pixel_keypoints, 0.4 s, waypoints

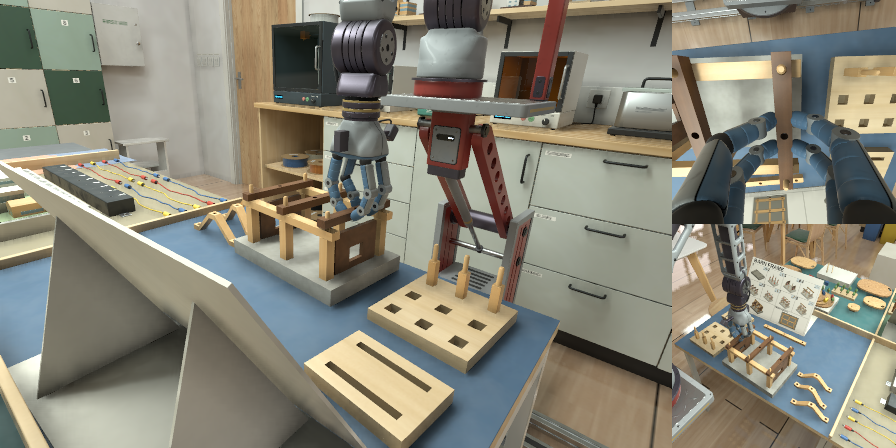R 35 -27 670, -3 93 36, 71 27 -65, 11, tips 18 -13 146, 18 14 146, -18 14 145, -18 -13 146. Base. Camera 356, 3 -93 -36

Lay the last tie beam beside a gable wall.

R523374502515477497523481508t500523489i500465479m500466480r500534480
